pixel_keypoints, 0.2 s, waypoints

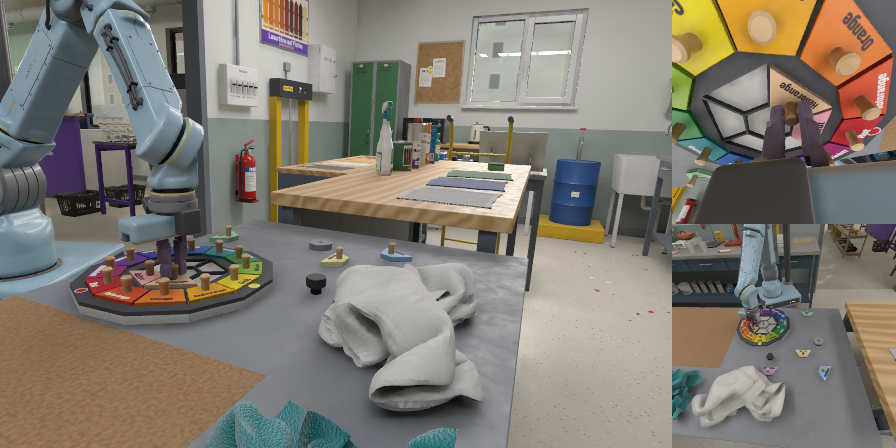R -246 67 667, -2 98 22, -57 16 -81, 14. Base. Camera 268, 3 -97 -23

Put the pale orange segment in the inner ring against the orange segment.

R337449500354558506329568493 B500500500
